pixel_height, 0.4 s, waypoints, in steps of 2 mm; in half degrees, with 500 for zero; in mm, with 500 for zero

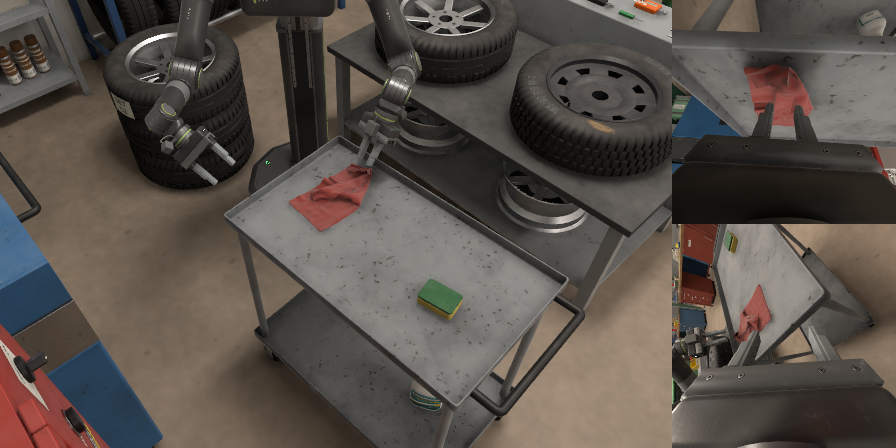R -344 1100 1154, 71 62 -34, -70 68 -22, 70. L 53 1139 1235, -41 83 -37, 66 -1 -75, 29. Camera 2001, -2 76 66, 100 3 0

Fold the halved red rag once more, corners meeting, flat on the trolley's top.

R220170450500500500500 L357150458516500484552
